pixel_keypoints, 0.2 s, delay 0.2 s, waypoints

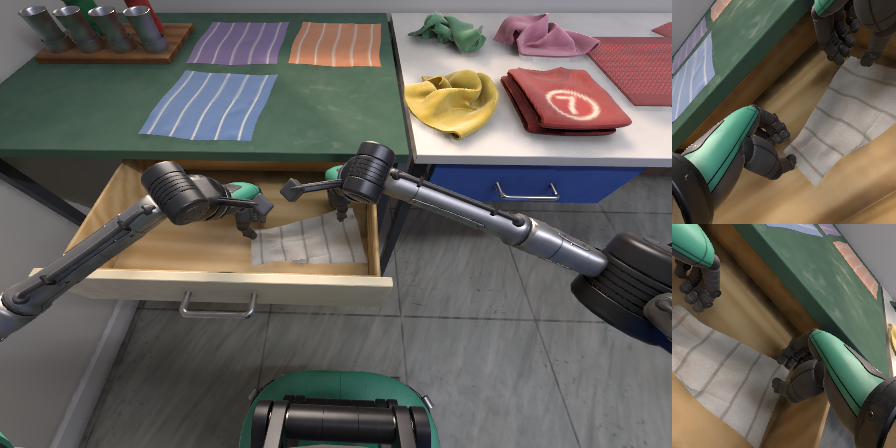R 5 -32 552, 1 58 81, -23 -79 57, 23, tips 15 28 124, 21 65 126, 4 66 125, -13 66 122, -28 68 109. L -167 4 543, 1 62 78, -16 77 -61, 27, tips 15 -27 124, 21 -69 125, 4 -68 125, -12 -70 122, -28 -72 109. Base. Camera 1152, -1 -52 -85

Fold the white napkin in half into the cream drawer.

R499419512502487524498466513t500502499i500498499m500499500r500499500l500499500 L402442508417516515424486516t500502500i500500500m500499500r500501500l501501500 B500500500
